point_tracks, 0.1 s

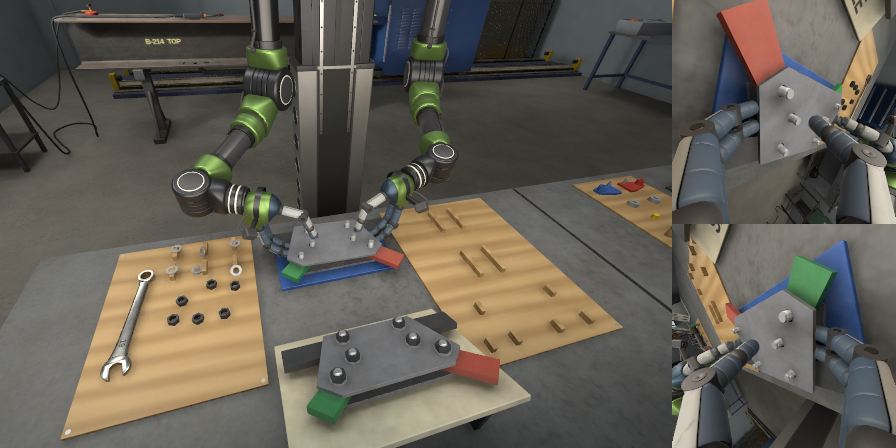R -80 38 702, 66 60 45, -75 49 44, 55, tips 0 -37 146, 12 35 146, -12 35 146. L 76 15 743, -57 80 17, -60 -27 -75, 55, tips 0 37 146, 12 -36 147, -12 -35 147. Base. Camera 537, 4 -77 -63
0: (257.0, 206.6, 0.648)
1: (310.8, 232.2, 0.686)
2: (287.3, 248.0, 0.719)
3: (0.000, -0.037, 0.146)
4: (0.012, 0.035, 0.146)
5: (-0.012, 0.035, 0.146)
10: (398.4, 187.4, 0.723)
11: (358.7, 225.1, 0.715)
12: (375.4, 233.3, 0.771)
13: (0.000, 0.037, 0.146)
14: (0.012, -0.036, 0.147)
15: (-0.012, -0.035, 0.147)
base: (0.000, 0.000, 0.000)

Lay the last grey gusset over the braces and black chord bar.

0: (251.7, 205.5, 0.648)
1: (305.2, 231.7, 0.687)
2: (282.3, 246.9, 0.719)
3: (0.000, -0.036, 0.146)
4: (0.012, 0.034, 0.146)
5: (-0.012, 0.034, 0.146)
10: (401.8, 186.0, 0.728)
11: (362.9, 223.7, 0.722)
12: (378.6, 231.5, 0.776)
14: (0.012, -0.033, 0.146)
15: (-0.012, -0.033, 0.146)
